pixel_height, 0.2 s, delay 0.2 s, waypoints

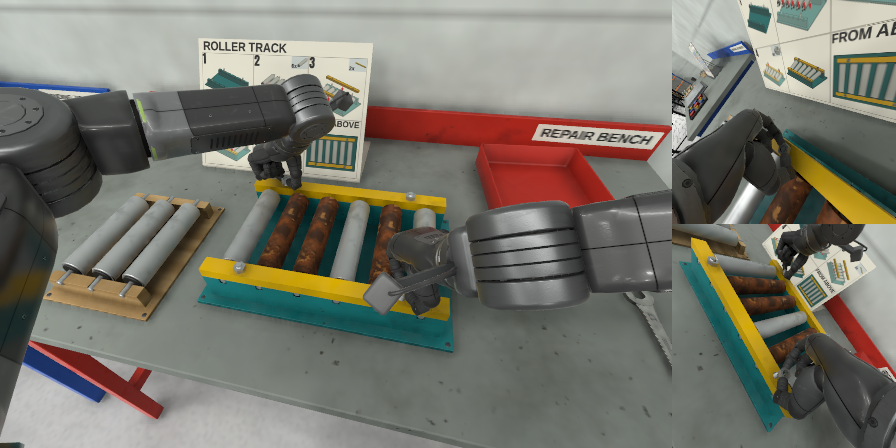R 85 378 242, 0 100 0, -30 0 95, 5, tips 17 33 106, 18 59 108, 7 45 63, -10 42 56, -22 42 51. L -116 391 508, 0 100 0, 74 0 -67, 5, tips 17 -33 106, 18 -60 108, 6 -45 62, -10 -43 56, -22 -42 51. Base. Camera 461, -2 71 71, 100 3 0

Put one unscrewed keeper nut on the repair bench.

R405290085500501501495t500504498i502492496m500499500r500500500l501499500 L284184070500501500495t501494496i500505498m500500500r500500500l501501500 B500500500
